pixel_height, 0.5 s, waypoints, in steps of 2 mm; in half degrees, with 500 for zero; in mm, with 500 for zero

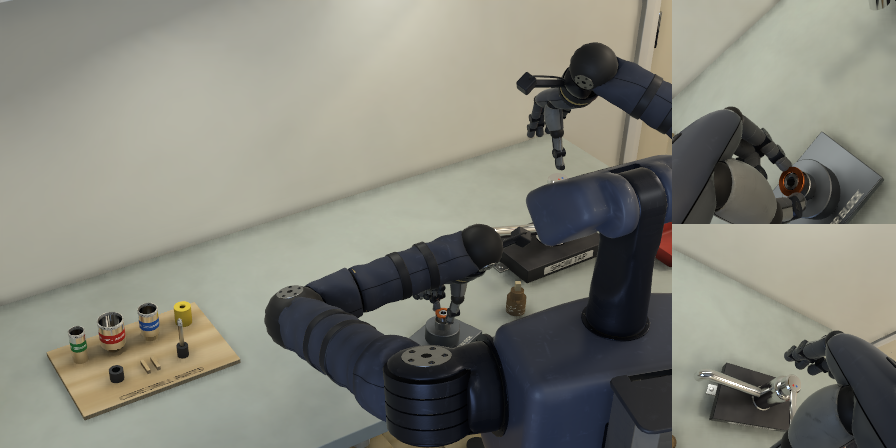R 353 930 1680, 0 100 0, -23 0 97, 96, tips 15 -12 123, 21 106 124, 4 106 125, -13 107 122, -28 104 102. L 174 1167 1534, 0 100 0, 52 0 -86, 13, tips 15 -27 125, 15 -65 126, 7 -45 66, -10 -41 59, -22 -41 54. Camera 2101, 0 54 84, 100 1 0

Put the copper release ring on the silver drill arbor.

R546146585t500500500 L441313462500500500487t502494499i501505499m500500500r500500500l500500500
